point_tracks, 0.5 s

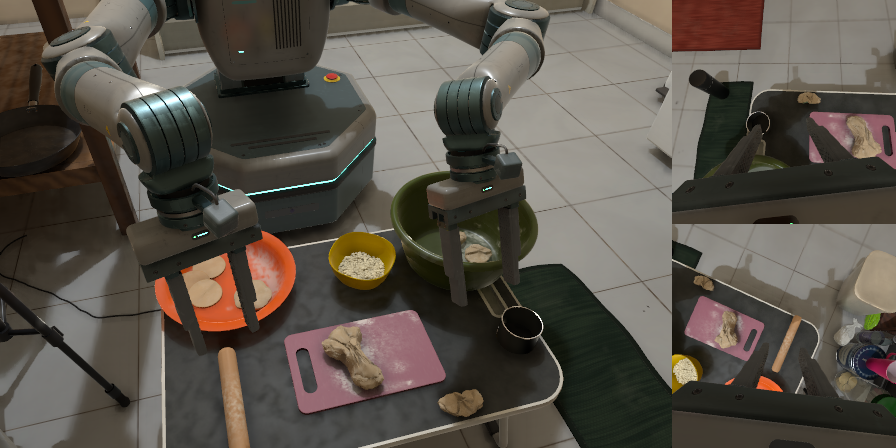R -135 129 625, 11 85 52, -86 34 -38, 56. L 217 89 746, 18 93 32, -90 29 -32, 82. Camera 964, 1 -73 -68
0: (200.2, 248.4, 0.563)
1: (252.9, 316.6, 0.639)
2: (194.2, 342.6, 0.611)
10: (476.9, 206.5, 0.707)
11: (455.5, 295.8, 0.729)
12: (512.5, 272.8, 0.762)

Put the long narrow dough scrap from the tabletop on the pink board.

0: (200.3, 248.8, 0.562)
1: (252.9, 317.0, 0.639)
2: (194.2, 343.0, 0.611)
10: (454.2, 287.8, 0.677)
11: (442.5, 384.3, 0.684)
12: (501.2, 353.0, 0.720)
